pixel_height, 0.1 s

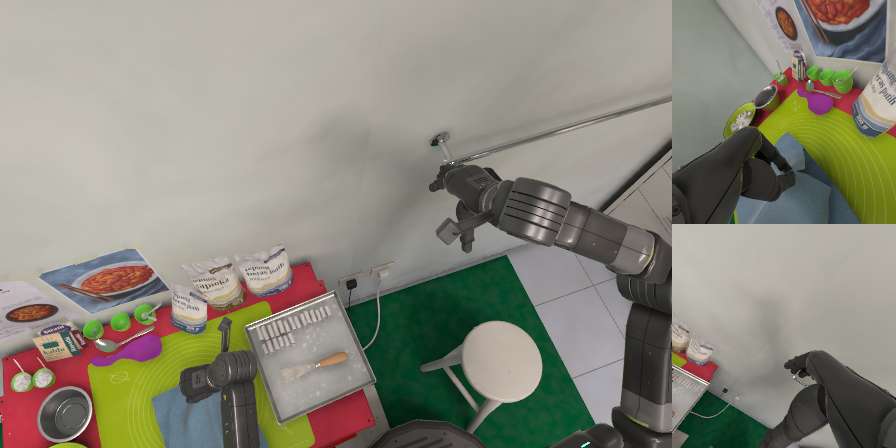R 207 753 380, 0 100 0, -33 0 94, 96, tips 15 -12 123, 21 106 124, 4 106 125, -13 107 122, -28 104 102. L -288 1298 198, 0 100 2, 99 -1 16, 0, tips 15 -37 125, 17 -51 126, 6 -45 63, -10 -43 56, -22 -42 51. Camera 1410, 2 90 43, 100 -2 0

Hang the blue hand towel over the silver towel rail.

R450214657500500500500 L200377148503520499500t506458475i509542472m500501501r500500500l500500500
